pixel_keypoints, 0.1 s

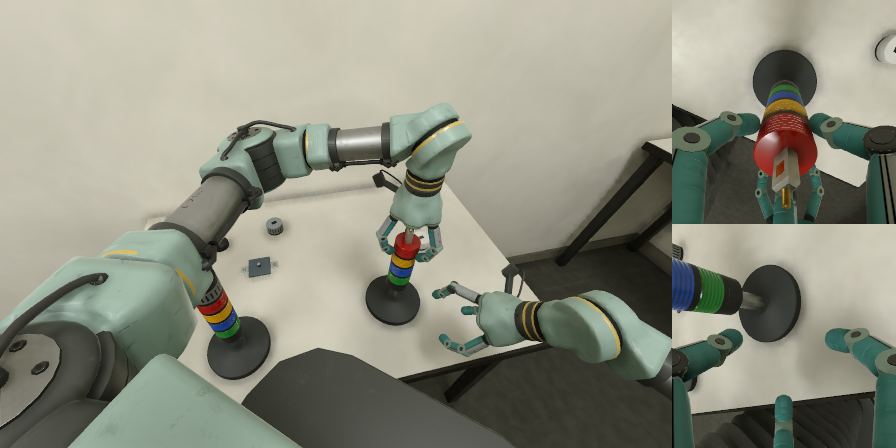R 236 186 583, -45 21 87, 54 84 7, 81, tips 0 -48 146, 42 24 146, -42 24 147. L 141 44 572, 0 71 71, 31 -67 67, 50, tips 0 33 146, 28 -16 147, -29 -17 146. Base. Head 28 45. Camera 1394, 0 -70 -71

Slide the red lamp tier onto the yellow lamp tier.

R670640500600601500626665500t500500500i500500500m499500500 L581463501572506516565558484t500517500i514492500m487492500 B500500500
